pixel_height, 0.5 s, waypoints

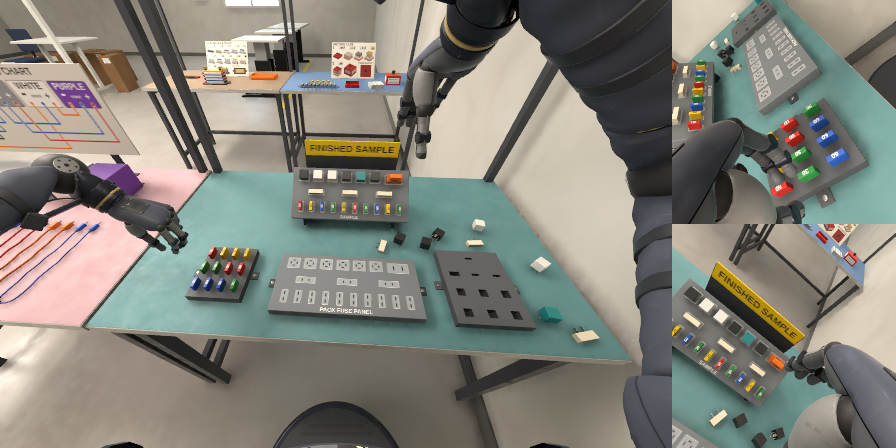R 124 154 362, 0 100 0, 0 0 100, 96, tips 15 -12 123, 21 106 124, 4 106 125, -13 107 122, -28 104 102. L -408 426 347, 0 100 0, -100 0 1, 22, tips 15 -29 124, 24 -65 126, 6 -66 125, -10 -40 66, -22 -39 60. Base. Head 0 45. Camera 553, 0 71 71, 100 0 0

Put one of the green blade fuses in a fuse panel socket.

R411132399t500500500 L197257077500505500496t500499500i500501500m500502501l501500500
